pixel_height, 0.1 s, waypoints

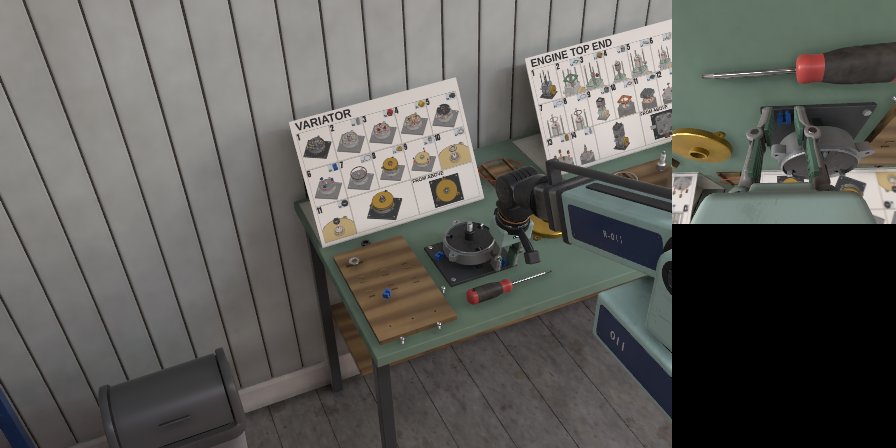R 247 1102 1228, -6 98 19, -95 0 -32, 26. Base. Camera 1120, -7 62 78, 99 11 0

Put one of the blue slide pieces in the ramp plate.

R503259019500500500483 B500500500
